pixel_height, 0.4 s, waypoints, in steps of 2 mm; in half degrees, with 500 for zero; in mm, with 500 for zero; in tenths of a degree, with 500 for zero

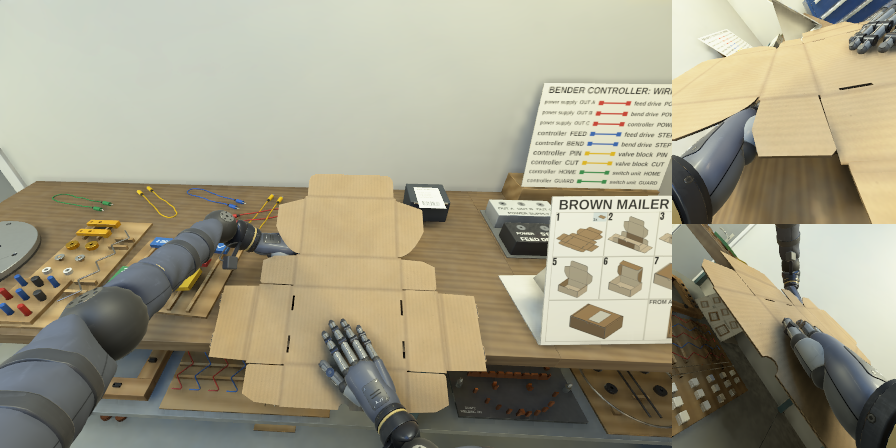R 30 635 319, -17 75 64, -47 -63 61, 33, tips 56 103 75, 27 145 95, 4 156 99, -18 147 95, -40 122 86. L -105 575 547, 25 97 5, -95 26 -19, 30, tips 55 -104 75, 26 -144 97, 5 -153 102, -18 -145 97, -40 -121 88. Base. Camera 1456, 0 61 80, 100 0 0

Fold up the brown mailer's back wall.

R352374410466501494485t499501499i500498503m500496504r500497504l500501497 L294272440500500500499t500499499i500500500m500500500r500501501l500499498
